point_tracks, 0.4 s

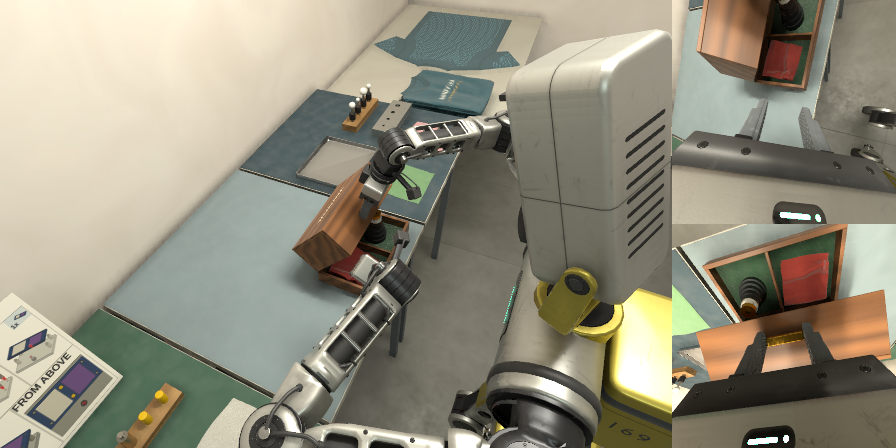R 81 -45 1008, -20 56 80, -45 67 -59, 50. L 74 119 861, -12 11 99, 81 58 3, 44. Base. Camera 910, -6 -68 -73
0: (381.9, 173.4, 0.911)
1: (373.2, 196.2, 1.028)
2: (361.8, 214.4, 0.987)
10: (383.0, 280.3, 0.743)
11: (381.8, 287.4, 0.862)
12: (357.4, 270.0, 0.860)
base: (0.000, 0.000, 0.000)

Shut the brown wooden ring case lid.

0: (384.4, 175.6, 0.911)
1: (374.6, 198.4, 1.027)
2: (363.9, 215.7, 0.988)
10: (382.8, 280.7, 0.743)
11: (381.8, 287.8, 0.862)
12: (357.1, 270.4, 0.860)
